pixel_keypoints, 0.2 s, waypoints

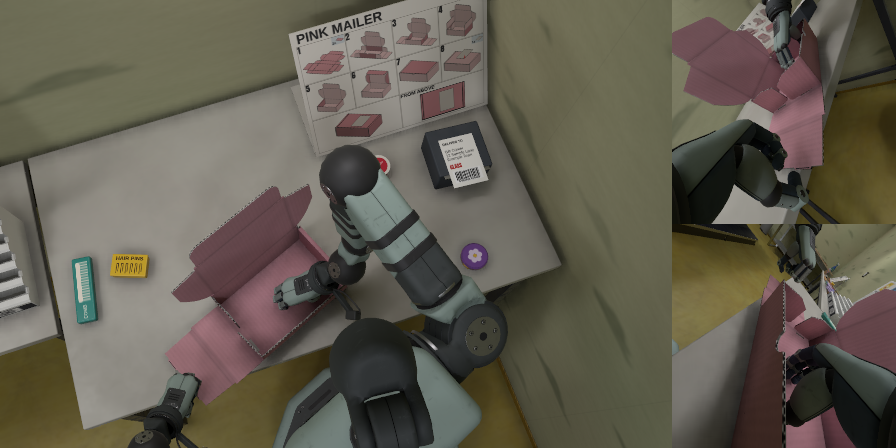R -75 162 1349, -1 32 95, -98 18 -7, 45, tips 7 12 104, 16 71 105, 3 67 105, -11 69 102. L -279 329 1280, 2 21 98, -20 96 -20, 4, tips 13 -15 90, 16 -26 70, 5 -37 62, -8 -34 55. Base. Camera 2143, 0 -33 -95

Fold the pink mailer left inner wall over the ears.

R462600505479614504451622505t506499501i501498500m500500500r500500500 L343751500t500499501i500500500m500500501r500500500 B500500500
